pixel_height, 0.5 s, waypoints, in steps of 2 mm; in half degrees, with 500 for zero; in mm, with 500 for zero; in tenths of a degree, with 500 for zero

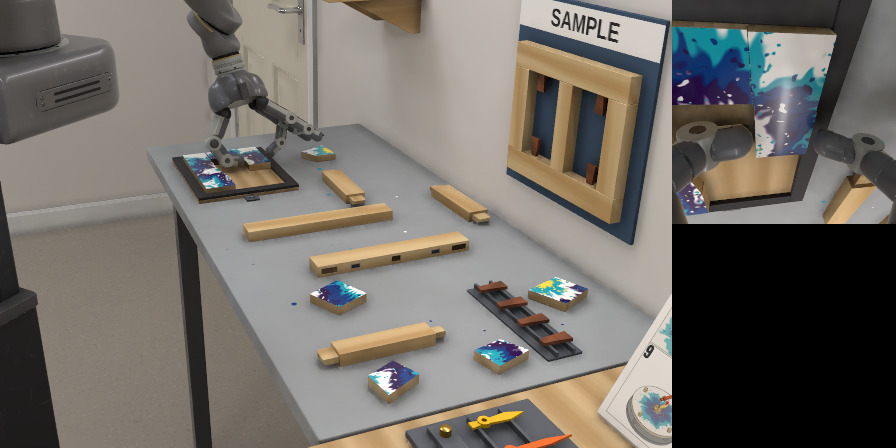R -156 515 1494, 26 95 -17, 90 -17 41, 44, tips 0 -35 158, 30 125 157, 0 33 160, -30 125 156. Base. Camera 1355, 0 40 92, 100 0 0

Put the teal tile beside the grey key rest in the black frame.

R274144443509489504504t500498501i500499501m500502501r500501500 B500500500
